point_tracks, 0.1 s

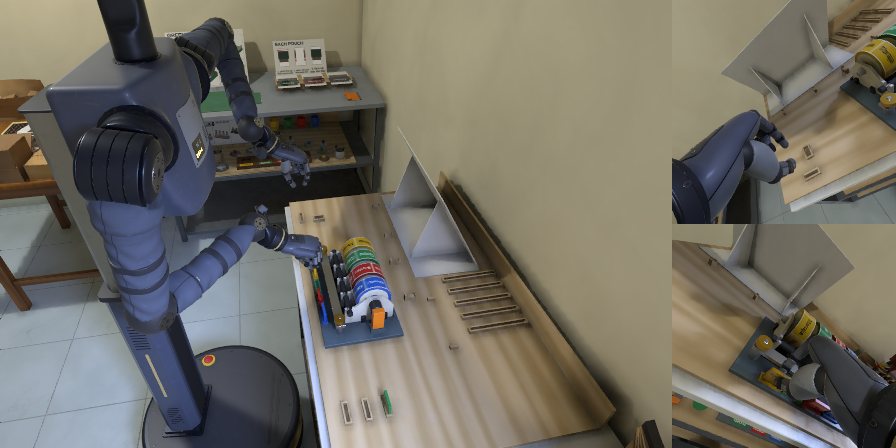R -63 114 1189, 22 74 63, 96 -28 -1, 0, tips 15 39 124, 16 55 125, 6 45 62, -10 43 56, -22 42 51. L -114 -127 1317, 10 77 63, -98 19 -8, 9, tips 15 -30 124, 15 -64 126, 6 -44 74, -10 -40 66, -22 -39 60. Base. Camera 891, -1 -79 -62
0: (300.5, 232.6, 1.113)
1: (308.9, 265.2, 1.189)
2: (315.8, 263.2, 1.189)
3: (0.015, 0.039, 0.124)
4: (0.016, 0.055, 0.125)
5: (0.006, 0.045, 0.062)
6: (-0.010, 0.043, 0.056)
7: (-0.022, 0.042, 0.051)
10: (291.7, 147.3, 1.241)
11: (293.3, 182.6, 1.316)
12: (302.6, 180.9, 1.318)
13: (0.015, -0.030, 0.124)
14: (0.015, -0.064, 0.126)
15: (0.006, -0.044, 0.074)
16: (-0.010, -0.040, 0.066)
17: (-0.022, -0.039, 0.060)
base: (0.000, 0.000, 0.000)

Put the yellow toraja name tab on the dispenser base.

0: (300.3, 233.0, 1.114)
1: (308.7, 265.5, 1.190)
2: (315.7, 263.5, 1.190)
3: (0.017, 0.051, 0.120)
4: (0.018, 0.044, 0.121)
7: (-0.021, 0.042, 0.051)
14: (0.015, -0.063, 0.125)
15: (0.006, -0.044, 0.075)
17: (-0.021, -0.039, 0.060)
